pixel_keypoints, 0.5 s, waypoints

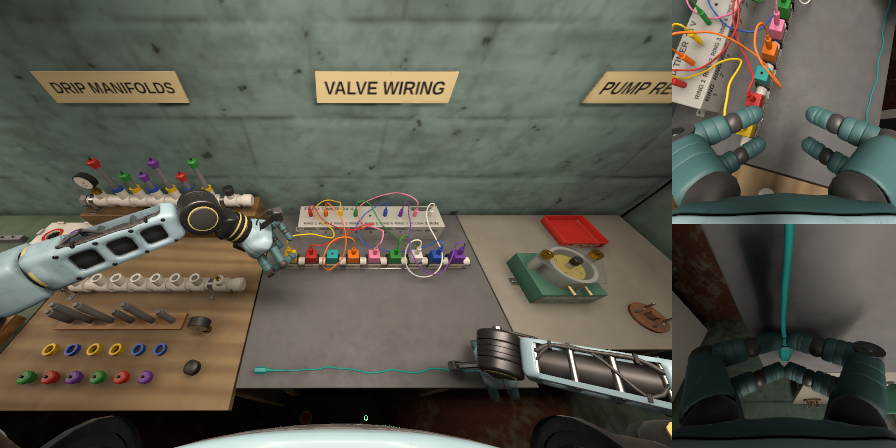R 383 359 547, 43 59 68, 0 -75 66, 2, tips 18 -8 108, 19 10 107, -19 7 109, -19 -7 109. L -113 70 551, 57 42 71, 25 73 -63, 37, tips 19 27 111, 19 -26 111, -19 -27 111, -19 26 111. Base. Head 0 49. Camera 649, 0 -66 -75

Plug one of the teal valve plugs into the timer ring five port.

R656705509655723510652713501t501515488i500479480m500479477r500522477 L413513500456557496452525504t500500500i500500500m500500500r500500500 B500500500
